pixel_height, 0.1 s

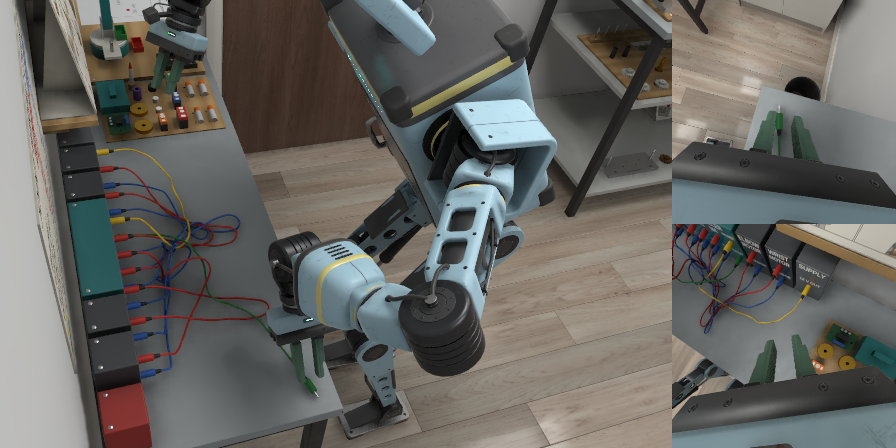R -238 928 1228, -24 86 -45, -88 0 48, 23. L 91 1062 661, 20 86 -48, -92 0 -38, 23. Base. Camera 1110, 9 72 69, 99 -13 0

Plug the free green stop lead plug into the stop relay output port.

R163084182 L309376029500498500500 B500500500
